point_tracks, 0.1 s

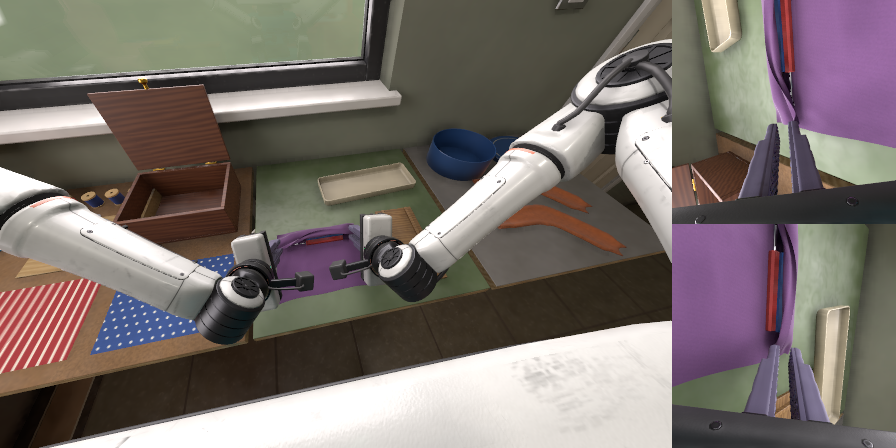R 46 21 558, -20 -18 96, -3 -98 -19, 12. L -142 56 527, -6 -18 98, 19 96 19, 12. Base. Head -10 52. Camera 501, 0 -62 -79
0: (370.5, 244.6, 0.443)
1: (353.6, 237.9, 0.561)
2: (353.4, 225.3, 0.555)
10: (260.9, 265.7, 0.409)
11: (276.1, 253.2, 0.530)
12: (272.8, 240.4, 0.524)
base: (0.000, 0.000, 0.000)
head: (-0.176, 0.908)

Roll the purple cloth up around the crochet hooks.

0: (373.0, 245.2, 0.428)
1: (355.8, 242.9, 0.547)
2: (355.3, 228.2, 0.543)
10: (259.9, 265.7, 0.396)
11: (276.6, 258.0, 0.517)
12: (273.0, 242.6, 0.513)
head: (-0.177, 0.907)
